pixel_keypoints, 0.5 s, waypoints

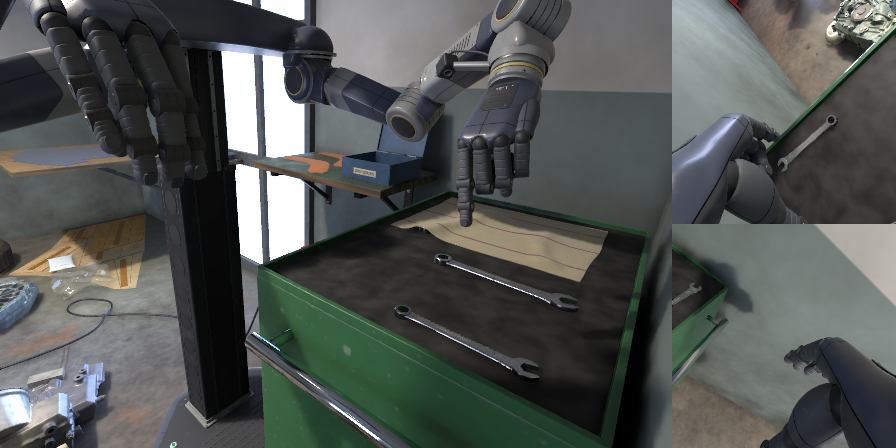R -144 -56 284, -3 94 35, 75 25 -61, 96, tips 15 -12 123, 21 106 124, 4 106 125, -13 107 122, -28 104 102. L 188 -28 456, 17 94 31, 68 -34 65, 72, tips 15 12 123, 15 -106 124, 6 -44 74, -10 -41 66, -21 -39 60. Base. Camera 1233, 3 -94 -34

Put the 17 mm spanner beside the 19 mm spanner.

R287129500 L689371659682487649662507664t500500500i500500500m500500501r500500500l500501500 B500500500
